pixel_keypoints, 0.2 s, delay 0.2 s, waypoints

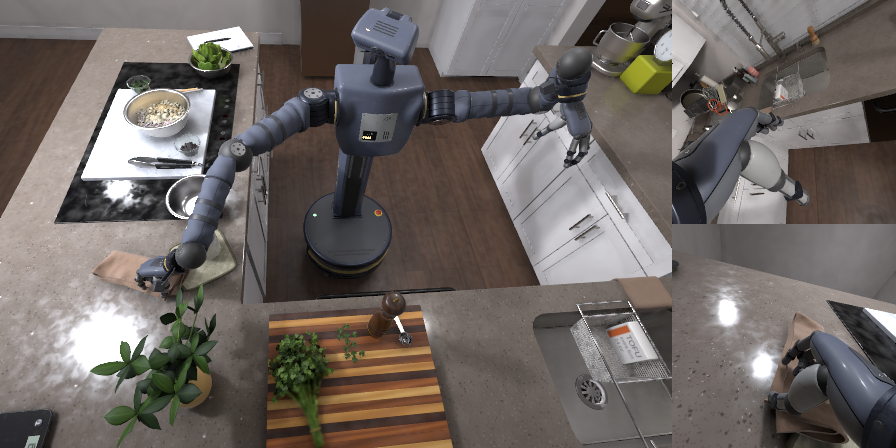R -527 192 932, -29 74 61, -93 -38 1, 28, tips 15 17 125, 15 77 125, 6 43 74, -10 40 66, -22 39 59. L 617 -212 918, -8 53 85, -50 -76 42, 96, tips 15 12 123, 21 -106 124, 4 -106 125, -13 -107 122, -28 -104 102. Camera 965, 7 -53 -85

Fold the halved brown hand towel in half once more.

R316559505327605505309595505t500499499i500500500m500500500r500500500l500500500 L744337500
